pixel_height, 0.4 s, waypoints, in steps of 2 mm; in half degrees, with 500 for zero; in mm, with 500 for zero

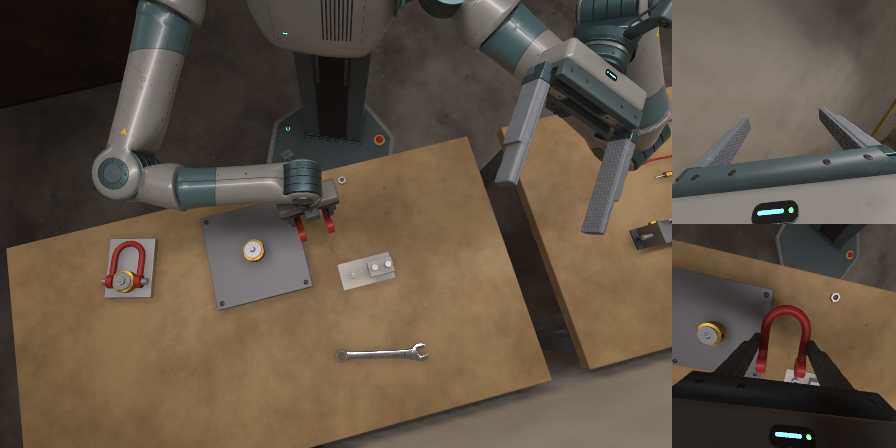R -62 1006 246, 1 100 -1, 95 0 30, 85. L 244 458 130, -36 7 -93, -86 -40 30, 128. Camera 1976, 0 98 22, 100 0 0

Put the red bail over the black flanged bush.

R250229478500506501490 L553199759500500500500
